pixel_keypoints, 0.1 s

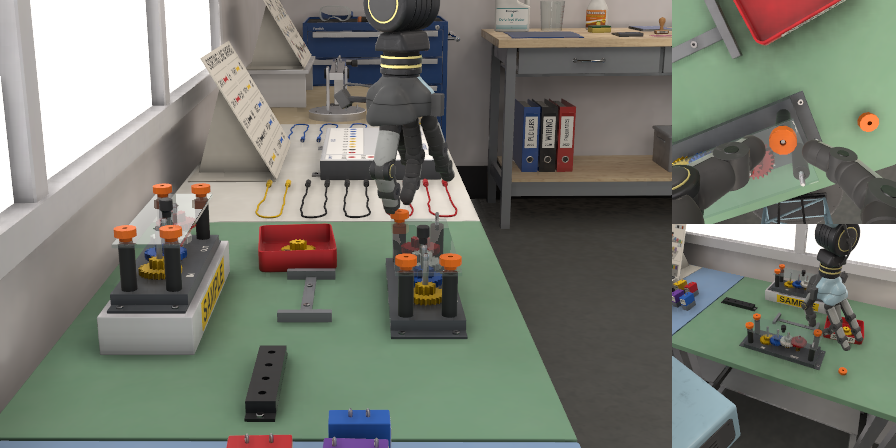R 95 -45 1413, 1 96 27, 45 -24 86, 32, tips 0 -29 175, 30 124 158, 0 26 178, -30 121 161. Base. Camera 462, -1 -96 -27

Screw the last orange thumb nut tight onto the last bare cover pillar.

R574308517565431515581421517t500500500i500500500m500500500r500505496 B500500500
